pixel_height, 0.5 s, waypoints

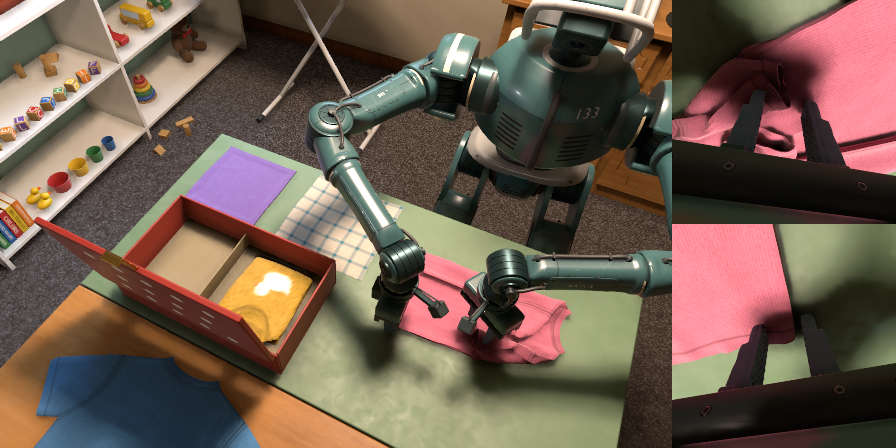R 103 929 475, 1 100 1, -41 1 -91, 32. L 272 922 449, 1 100 1, -51 0 86, 36. Base. Camera 946, -1 79 61, 100 1 0

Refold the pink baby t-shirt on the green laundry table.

R392318014500500500500 L479328020500500500500 B500500500
